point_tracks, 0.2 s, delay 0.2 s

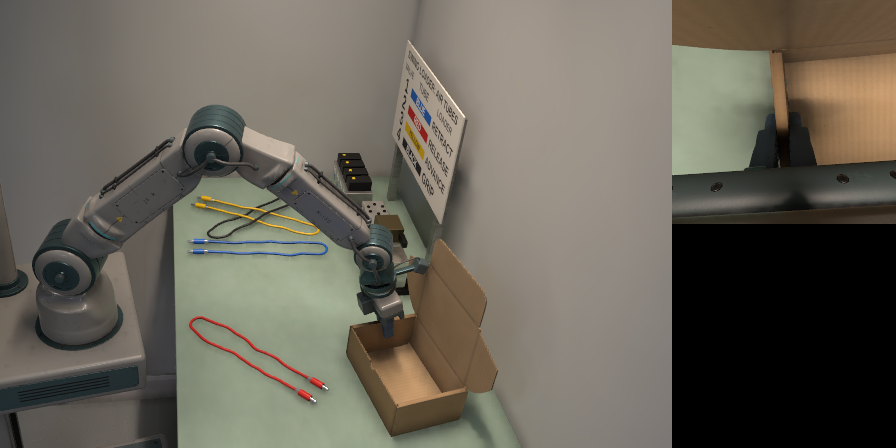R 102 214 1485, 15 76 63, 36 55 -75, 9. Base. Camera 1913, 10 -82 -56
0: (378.7, 286.5, 1.409)
1: (382.2, 323.3, 1.496)
2: (388.1, 332.7, 1.474)
base: (0.000, 0.000, 0.000)

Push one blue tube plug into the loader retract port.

0: (378.7, 287.4, 1.410)
1: (380.0, 320.7, 1.505)
2: (390.3, 336.9, 1.468)
